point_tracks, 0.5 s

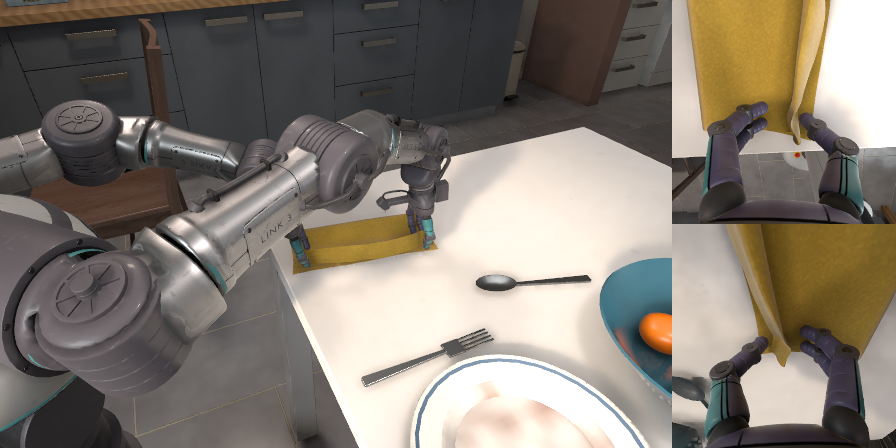R 143 20 749, 13 77 62, -22 -59 78, 26, tips 0 -19 96, 8 18 97, -8 18 97. L -51 48 716, 27 70 66, 22 62 -75, 26, tips 0 18 96, 8 -18 96, -8 -19 96. Camera 1220, -2 -81 -58
0: (420.0, 174.8, 0.674)
1: (426.3, 244.0, 0.731)
2: (416.1, 227.1, 0.767)
3: (0.000, -0.019, 0.096)
4: (0.008, 0.018, 0.097)
5: (-0.008, 0.018, 0.097)
10: (275.9, 196.8, 0.637)
11: (305.4, 262.9, 0.699)
12: (300.5, 243.7, 0.733)
13: (0.000, 0.018, 0.096)
14: (0.008, -0.018, 0.096)
15: (-0.008, -0.019, 0.096)

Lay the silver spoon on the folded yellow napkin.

0: (431.9, 150.9, 0.635)
1: (437.4, 226.1, 0.692)
2: (426.6, 209.1, 0.728)
10: (269.1, 177.2, 0.616)
11: (300.1, 247.2, 0.677)
12: (295.4, 228.1, 0.712)
13: (0.000, 0.019, 0.096)
